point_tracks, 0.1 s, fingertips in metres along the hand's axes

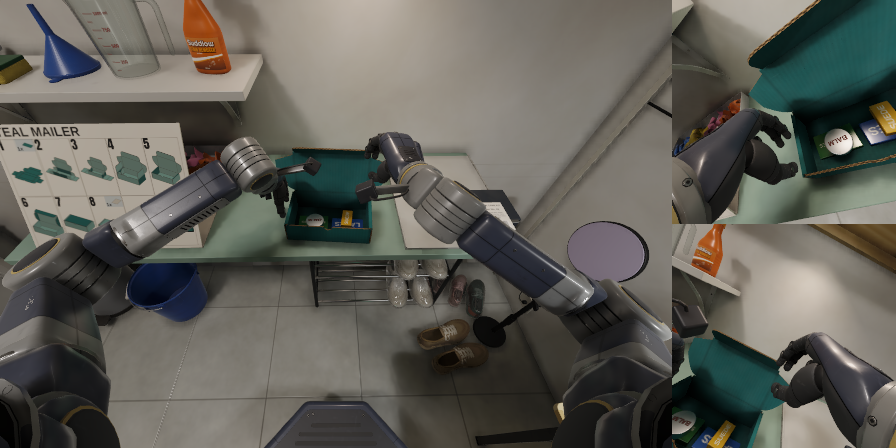R 77 -123 548, -27 4 96, -1 -100 4, 26, tips 15 26 124, 24 67 125, 7 68 126, -10 40 66, -22 39 60. L -134 -47 658, 4 65 76, 15 75 -65, 34, tips 14 -21 125, 25 -74 127, 6 -67 126, -10 -40 66, -21 -39 60. Base. Head 0 49. Camera 558, 0 -66 -75
0: (401.7, 145.2, 0.433)
1: (372.0, 174.7, 0.547)
2: (371.7, 152.7, 0.549)
3 thumb: (0.015, 0.026, 0.124)
4 index: (0.024, 0.067, 0.125)
5 middle: (0.007, 0.068, 0.126)
6 ring: (-0.010, 0.040, 0.066)
7 little: (-0.022, 0.039, 0.060)
10: (270.5, 164.7, 0.567)
11: (281.5, 211.9, 0.641)
12: (281.1, 196.7, 0.676)
13 thumb: (0.014, -0.021, 0.125)
14 index: (0.025, -0.074, 0.127)
15 middle: (0.006, -0.067, 0.126)
16 ring: (-0.010, -0.040, 0.066)
17 little: (-0.021, -0.039, 0.060)
base: (0.000, 0.000, 0.000)
head: (-0.001, 0.851)

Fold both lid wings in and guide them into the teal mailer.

0: (427.1, 139.3, 0.432)
1: (387.6, 174.6, 0.540)
2: (387.8, 153.3, 0.547)
3 thumb: (0.015, 0.027, 0.124)
4 index: (0.024, 0.067, 0.126)
5 middle: (0.006, 0.068, 0.126)
7 little: (-0.021, 0.039, 0.060)
10: (250.4, 156.8, 0.549)
11: (270.9, 203.8, 0.626)
12: (270.9, 190.1, 0.657)
13 thumb: (0.015, -0.025, 0.125)
14 index: (0.024, -0.068, 0.126)
15 middle: (0.006, -0.067, 0.125)
